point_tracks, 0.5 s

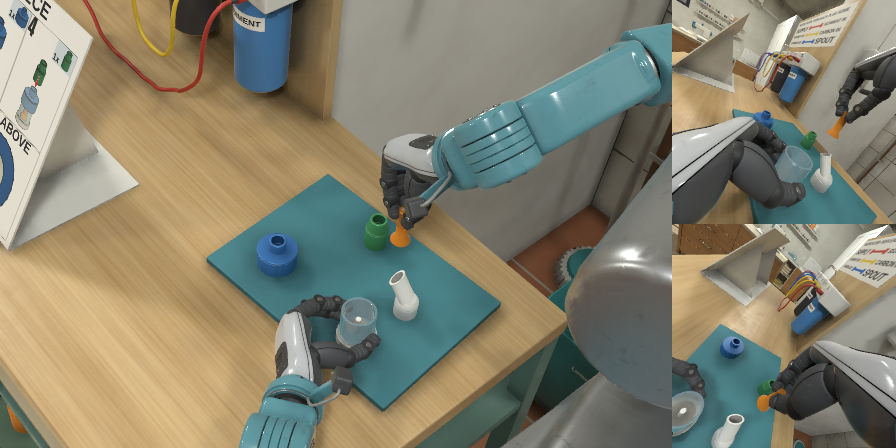R 77 -14 1164, -8 66 75, -46 -69 56, 5, tips 15 36 124, 21 54 125, 4 57 125. L 21 117 1181, 71 -16 68, 61 62 -49, 38, tips 16 -18 124, 21 -70 125, 4 -73 125. Base. Camera 993, 8 -66 -74
0: (416.1, 135.4, 1.075)
1: (407.4, 218.5, 1.158)
2: (396.5, 203.7, 1.171)
3: (0.015, 0.036, 0.124)
4: (0.021, 0.054, 0.125)
5: (0.004, 0.057, 0.125)
10: (275.5, 349.3, 1.099)
11: (368.8, 340.7, 1.167)
12: (337.8, 307.2, 1.195)
13: (0.016, -0.018, 0.124)
14: (0.021, -0.070, 0.125)
15: (0.004, -0.073, 0.125)
base: (0.000, 0.000, 0.000)

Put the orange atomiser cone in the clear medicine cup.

0: (402.1, 157.6, 1.051)
1: (394.9, 238.2, 1.137)
2: (381.4, 228.5, 1.145)
3: (0.017, 0.045, 0.121)
4: (0.021, 0.047, 0.123)
5: (0.005, 0.053, 0.123)
10: (275.5, 349.3, 1.099)
11: (364.8, 336.4, 1.170)
12: (341.7, 311.4, 1.192)
13: (0.015, -0.026, 0.123)
14: (0.021, -0.066, 0.125)
15: (0.004, -0.070, 0.125)
